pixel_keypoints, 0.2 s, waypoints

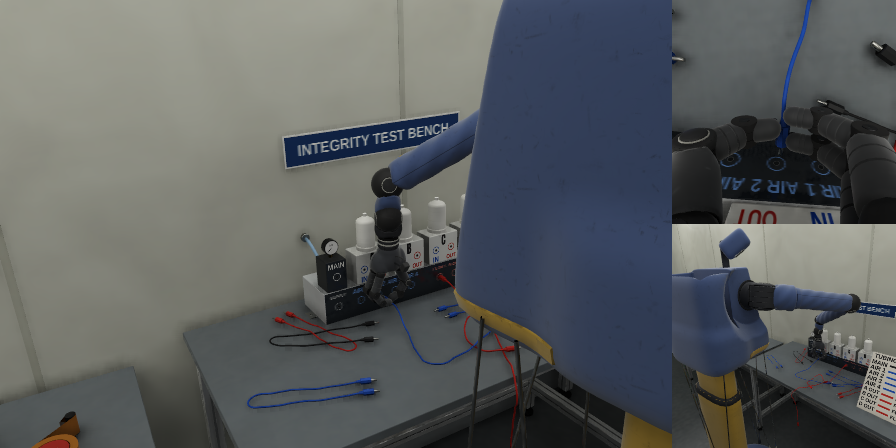R 154 228 1604, 3 93 37, -87 21 -45, 3, tips 0 -15 160, 15 8 161, -15 13 161. Base. Camera 799, -6 -94 -32

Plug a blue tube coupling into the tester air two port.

R548556512551610508546611511t500516490i500488492m500486492 B500500500
